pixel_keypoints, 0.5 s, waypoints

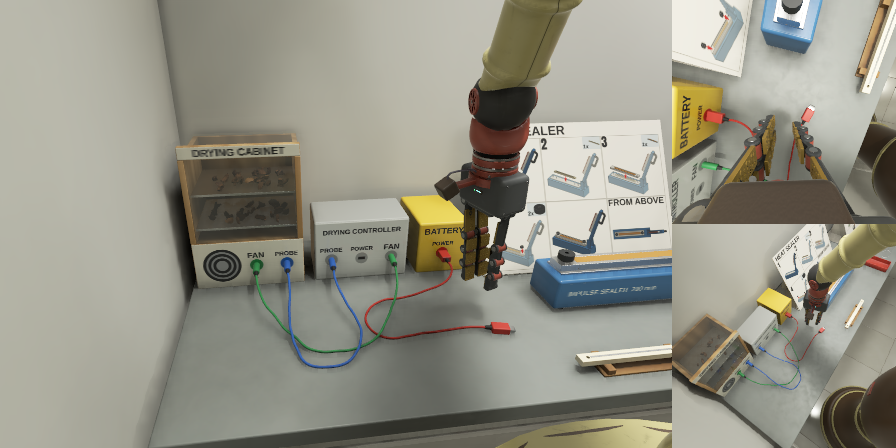R 240 79 700, 7 88 46, 39 40 -83, 28. Base. Camera 461, 0 -90 -44

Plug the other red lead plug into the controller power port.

R667504458655594460663620452 B500500500
